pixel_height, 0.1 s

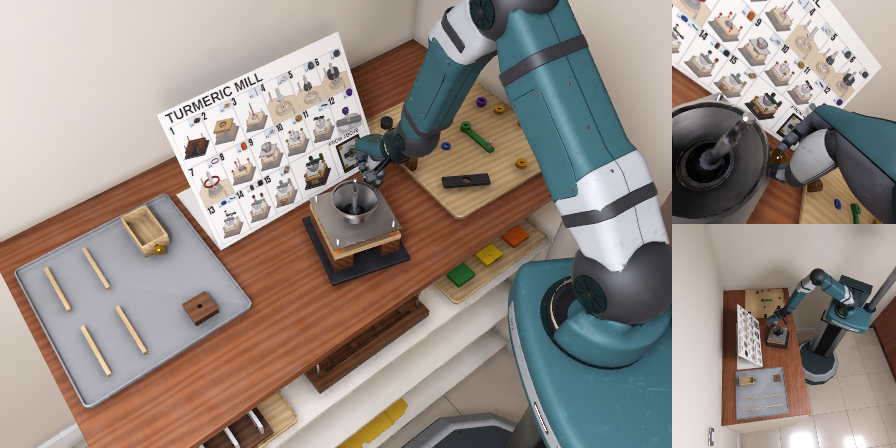R 60 927 849, 0 100 0, -49 0 87, 9, tips 15 30 124, 16 63 126, 7 44 71. Base. Camera 1029, -1 78 62, 100 1 0

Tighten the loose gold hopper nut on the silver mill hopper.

R369178102500500500503t502496500i498503500m500500500 B500500500
